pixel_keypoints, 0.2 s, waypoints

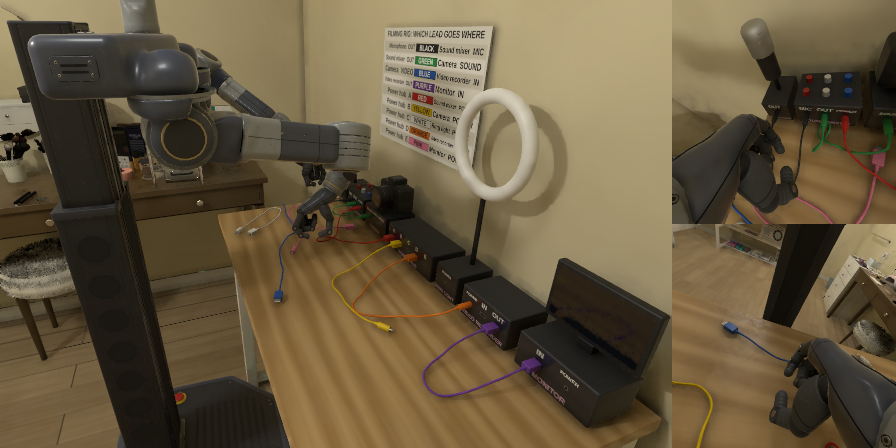R -57 41 1079, 5 99 16, -98 7 -16, 11, tips 17 29 106, 18 66 108, 7 43 74, -10 40 66, -21 39 59. L -63 -123 1359, 19 97 18, -54 25 -80, 9, tips 17 -29 107, 18 -64 108, 6 -44 74, -10 -40 66, -21 -39 59. Base. Camera 567, 0 -91 -43

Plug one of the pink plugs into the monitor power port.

R470453517479519516465519518t500500500i500500500m500500500r500500500l500500500 L473390499477445497484442502t500500500i500500500m500500500r500500500l500500500 B500500500
